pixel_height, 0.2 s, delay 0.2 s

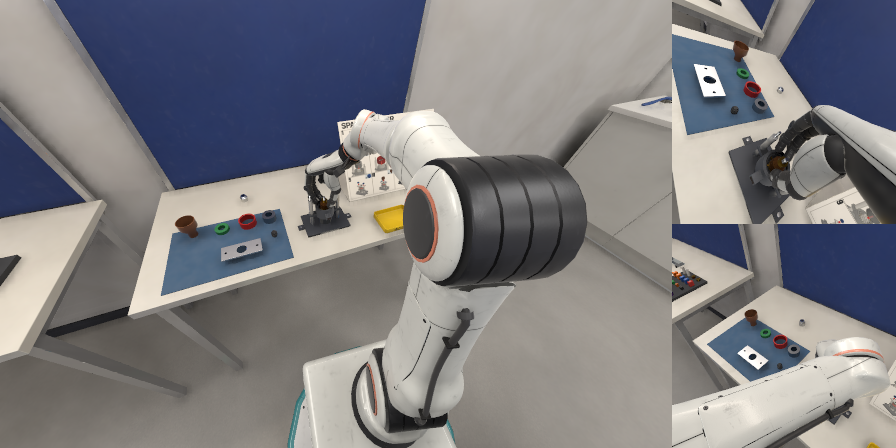R -41 488 588, 0 100 0, -83 0 56, 27, tips 22 42 176, 34 95 178, 9 86 178, -14 57 94, -30 55 85. Camera 592, 0 72 70, 100 0 0

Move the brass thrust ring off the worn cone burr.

R323199104500500500480t500508499i499495499m500497498r500500496l501500496
